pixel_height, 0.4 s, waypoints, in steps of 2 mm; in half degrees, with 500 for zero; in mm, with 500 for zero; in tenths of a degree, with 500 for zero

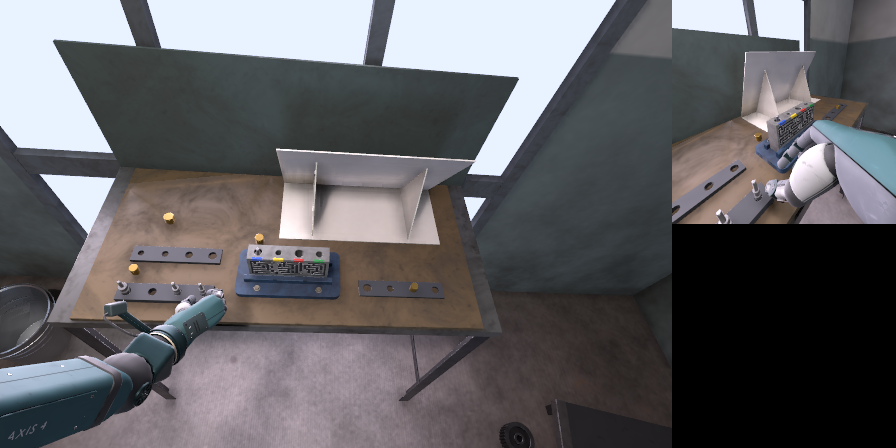R -203 680 305, -29 71 64, 91 0 41, 11, tips 15 28 124, 15 65 125, 6 43 74. Base. Camera 1638, 7 80 59, 100 -9 0

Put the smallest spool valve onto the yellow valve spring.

R198285460501493500499i500500500m500500500 B500500500
